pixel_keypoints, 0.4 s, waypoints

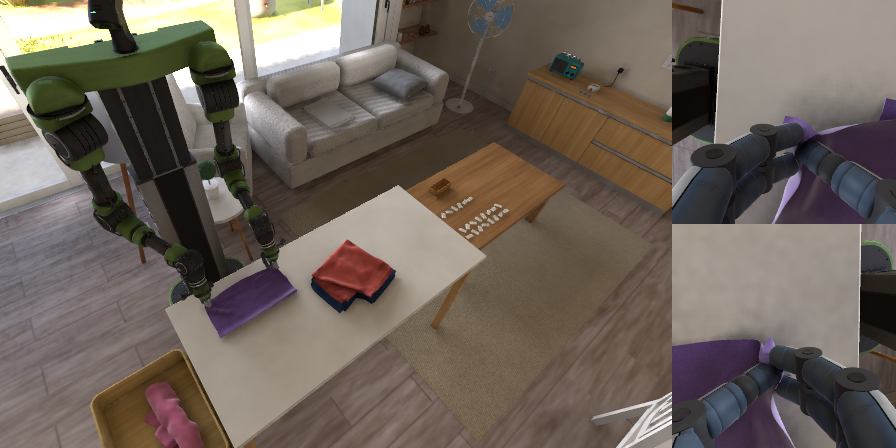R -530 308 1449, -17 52 84, -56 -75 35, 0, tips 0 -12 145, 12 -1 146, -12 0 146. L -297 174 1577, -19 53 83, 65 70 -30, 0, tips 0 17 143, 12 4 144, -12 5 144. Base. Camera 2140, 5 -66 -75

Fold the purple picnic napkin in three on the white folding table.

R366599505372618504370612504t500515493i500490494m500488494 L434542505435563504432559504t500490496i500506497m500507497 B500500500
